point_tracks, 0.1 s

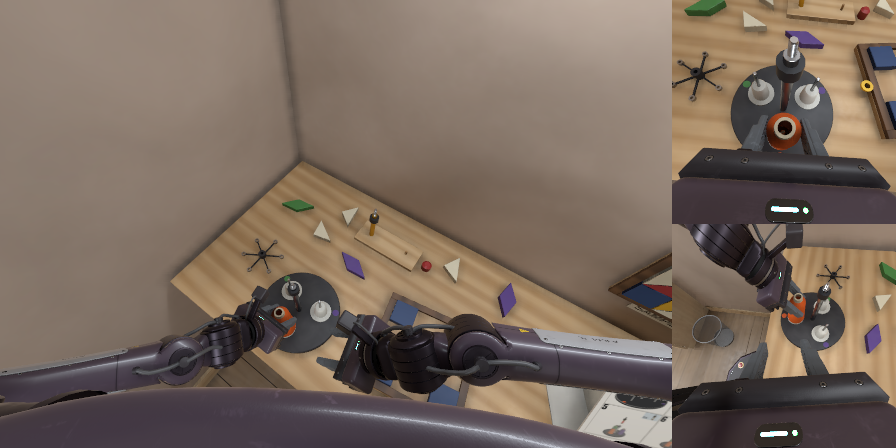R -11 232 588, -59 22 78, 39 -76 52, 47. L -128 220 750, 36 3 93, 81 48 -33, 45. Base. Camera 830, 0 -57 -82
0: (372.6, 352.2, 0.494)
1: (322.0, 363.6, 0.571)
2: (336.3, 329.4, 0.605)
10: (251.3, 328.6, 0.639)
11: (292.2, 322.5, 0.739)
12: (271.9, 306.8, 0.761)
base: (0.000, 0.000, 0.000)

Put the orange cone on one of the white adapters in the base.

0: (372.5, 352.0, 0.495)
1: (322.0, 363.3, 0.571)
2: (336.3, 329.2, 0.605)
10: (250.6, 329.0, 0.639)
11: (290.0, 321.6, 0.741)
12: (272.6, 308.3, 0.760)
